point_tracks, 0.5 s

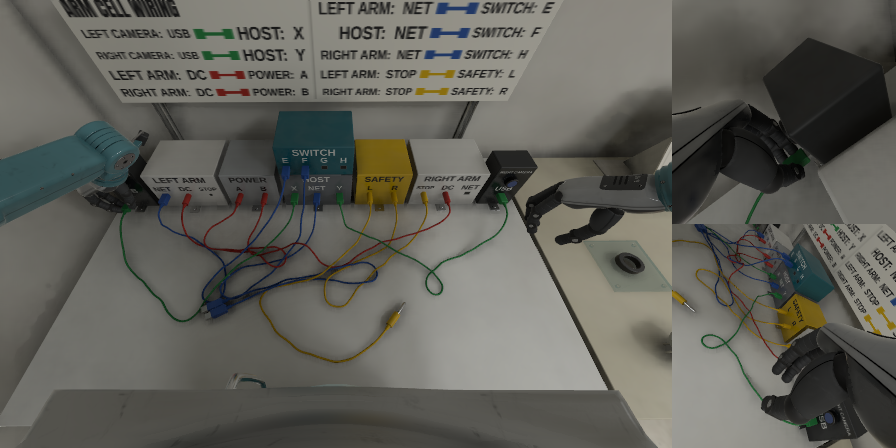R 359 11 445, 0 57 82, -77 -53 36, 28, tips 16 25 124, 24 68 125, 7 69 125. L -507 -43 633, -2 51 86, 100 -3 3, 11, tips 18 -34 124, 23 -60 126, 7 -59 124. Base. Head 0 55. Camera 546, 0 -57 -82
0: (609.4, 179.6, 0.347)
1: (563.7, 237.6, 0.437)
2: (533.6, 222.3, 0.454)
3: (0.016, 0.025, 0.124)
4: (0.024, 0.068, 0.125)
5: (0.007, 0.069, 0.125)
10: (83.2, 170.8, 0.530)
11: (130.0, 204.9, 0.634)
12: (116.6, 205.2, 0.633)
13: (0.018, -0.034, 0.124)
14: (0.023, -0.060, 0.126)
15: (0.007, -0.059, 0.124)
base: (0.000, 0.000, 0.000)
head: (0.001, 0.965)

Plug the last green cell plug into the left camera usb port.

0: (609.7, 179.6, 0.346)
1: (563.7, 237.5, 0.436)
2: (533.8, 222.3, 0.453)
3: (0.016, 0.026, 0.124)
10: (83.0, 172.1, 0.529)
11: (129.8, 203.1, 0.636)
12: (121.8, 202.6, 0.637)
13: (0.021, -0.058, 0.115)
14: (0.021, -0.046, 0.120)
15: (0.005, -0.051, 0.120)
